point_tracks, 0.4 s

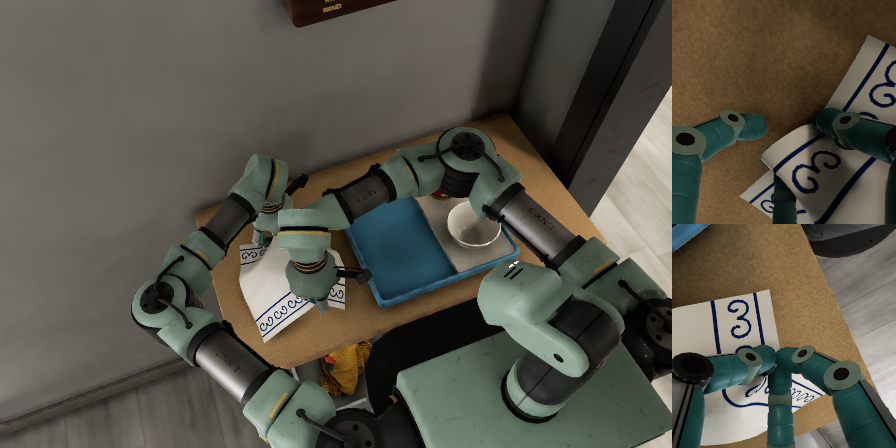R -34 143 1010, 6 57 82, -64 65 -41, 0, tips 0 -15 144, 4 -2 145, -4 -1 145. L -128 17 1178, 0 41 91, 98 20 -9, 39, tips 0 35 145, 21 -11 145, -21 -11 145. Base. Camera 1006, -5 -54 -84
0: (310.7, 267.5, 0.912)
1: (320.4, 295.8, 1.014)
2: (313.4, 303.4, 1.006)
3: (0.000, -0.015, 0.144)
4: (0.004, -0.002, 0.145)
5: (-0.004, -0.001, 0.145)
10: (270.6, 206.8, 1.069)
11: (289.5, 233.6, 1.176)
12: (263.5, 228.2, 1.181)
13: (0.000, 0.035, 0.145)
14: (0.021, -0.011, 0.145)
15: (-0.021, -0.011, 0.145)
base: (0.000, 0.000, 0.000)

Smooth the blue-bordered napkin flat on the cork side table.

0: (310.6, 267.6, 0.912)
1: (326.7, 288.9, 1.022)
2: (306.8, 310.6, 0.998)
3: (0.000, 0.008, 0.129)
4: (-0.032, -0.018, 0.110)
5: (0.031, -0.018, 0.111)
10: (271.3, 207.7, 1.070)
11: (298.4, 236.5, 1.175)
12: (255.6, 227.4, 1.184)
13: (0.000, 0.050, 0.147)
14: (0.038, -0.022, 0.146)
15: (-0.041, -0.024, 0.147)
